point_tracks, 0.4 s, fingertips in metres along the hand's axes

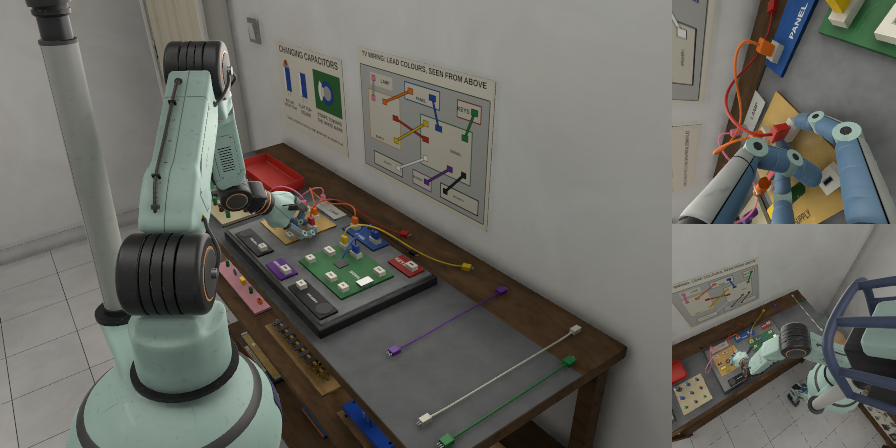R -68 -4 1447, 65 29 70, -53 83 15, 33, tips 0 28 102, 22 9 146, -20 9 148. Base. Camera 758, -8 -87 -49
0: (274.7, 207.0, 1.363)
1: (314.1, 212.8, 1.443)
2: (303.2, 230.1, 1.451)
3 thumb: (0.000, 0.028, 0.102)
4 index: (0.022, 0.009, 0.146)
5 middle: (-0.020, 0.009, 0.148)
base: (0.000, 0.000, 0.000)

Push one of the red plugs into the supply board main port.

0: (273.9, 203.2, 1.357)
1: (313.6, 209.2, 1.437)
2: (302.8, 226.6, 1.445)
3 thumb: (0.000, 0.028, 0.101)
4 index: (0.020, 0.009, 0.147)
5 middle: (-0.017, 0.016, 0.146)
